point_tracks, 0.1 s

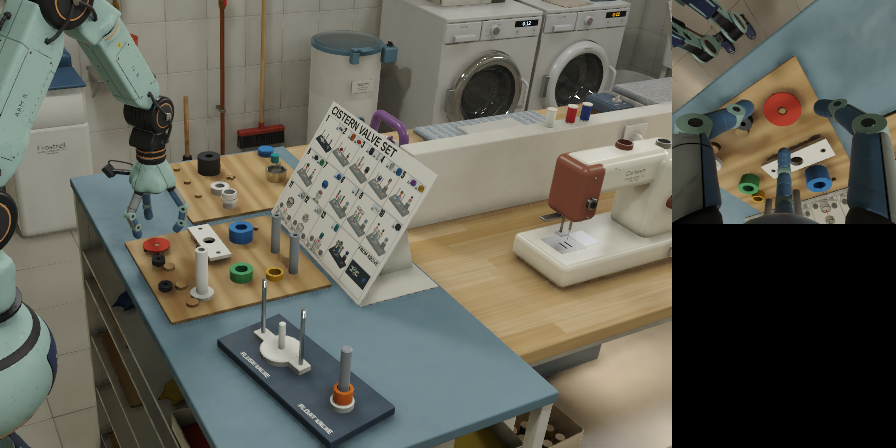R -382 0 1686, -7 88 48, 56 -36 74, 77, tips 0 -46 146, 40 23 146, -40 23 146. Base. Camera 902, 6 -87 -48
0: (151.0, 171.3, 1.628)
1: (136.4, 231.5, 1.650)
2: (169.9, 214.8, 1.722)
3: (0.000, -0.046, 0.146)
4: (0.040, 0.023, 0.146)
5: (-0.040, 0.023, 0.146)
base: (0.000, 0.000, 0.000)

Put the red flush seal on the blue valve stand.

0: (150.8, 172.3, 1.629)
1: (136.3, 232.4, 1.651)
2: (169.8, 215.7, 1.723)
3: (0.000, -0.047, 0.146)
